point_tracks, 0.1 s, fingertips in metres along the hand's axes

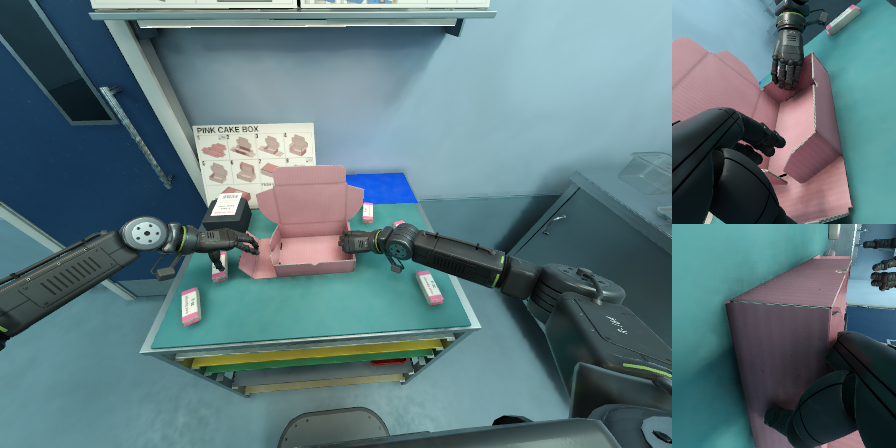R 45 62 701, -14 -4 99, -98 14 -13, 3, tips 13 33 103, 16 49 105, 3 48 104, -10 48 102, -24 48 92. L -250 91 576, 17 61 78, -87 46 -16, 81, tips 13 8 104, 18 -86 105, 4 -87 105, -11 -87 102, -23 -85 87. Base. Head -5 46. Camera 1452, 0 -69 -72
0: (358.6, 248.6, 0.582)
1: (352.8, 242.2, 0.702)
2: (345.7, 243.4, 0.699)
3 thumb: (0.013, 0.033, 0.103)
4 index: (0.016, 0.049, 0.105)
5 middle: (0.003, 0.048, 0.104)
6 ring: (-0.010, 0.048, 0.102)
7 little: (-0.024, 0.048, 0.092)
10: (209.5, 231.4, 0.483)
11: (219.1, 267.9, 0.568)
12: (256.1, 248.9, 0.584)
13 thumb: (0.013, 0.008, 0.104)
14 index: (0.018, -0.086, 0.105)
15 middle: (0.004, -0.087, 0.105)
16 ring: (-0.011, -0.087, 0.102)
17 little: (-0.023, -0.085, 0.087)
base: (0.000, 0.000, 0.000)
head: (-0.089, 0.804)

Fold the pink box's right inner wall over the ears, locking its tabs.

0: (362.5, 255.6, 0.567)
1: (358.2, 247.5, 0.687)
2: (351.7, 248.0, 0.686)
3 thumb: (0.017, 0.067, 0.081)
4 index: (0.016, 0.029, 0.095)
5 middle: (0.004, 0.038, 0.099)
6 ring: (-0.010, 0.043, 0.100)
7 little: (-0.023, 0.046, 0.091)
10: (209.6, 231.4, 0.483)
11: (219.2, 267.9, 0.568)
12: (256.0, 249.0, 0.584)
14 index: (0.018, -0.086, 0.106)
17 little: (-0.023, -0.086, 0.087)
head: (-0.092, 0.803)
